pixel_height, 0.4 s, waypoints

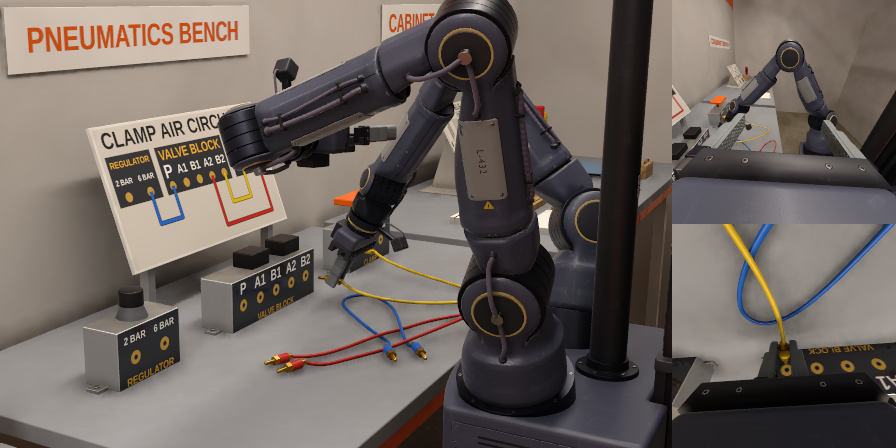R 1 538 1813, -39 89 22, -48 0 -88, 15. L 27 186 1373, 61 7 79, 80 -5 -60, 110. Base. Camera 587, 0 23 97, 100 0 0

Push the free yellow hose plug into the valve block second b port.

R328277048500501500485 L353130400 B500500500
